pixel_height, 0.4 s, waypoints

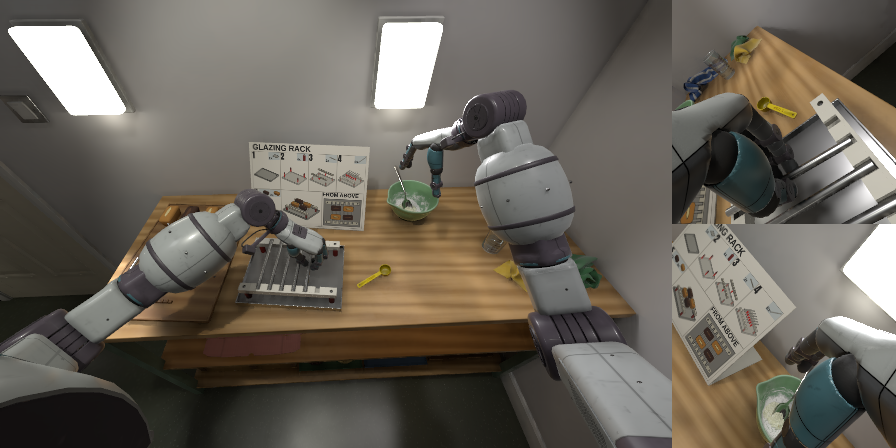R 239 444 598, 0 100 0, -43 0 90, 119, tips 21 -14 152, 30 130 154, 6 130 155. L -80 650 449, 1 100 9, -100 1 6, 4, tips 22 -46 153, 34 -70 154, 10 -70 155. Base. Camera 725, 0 73 68, 100 0 0

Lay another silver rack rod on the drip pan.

R419176281t500500500i500500500m500500500 L309263068492500501496t502480493i498511496m499510495 B500500500
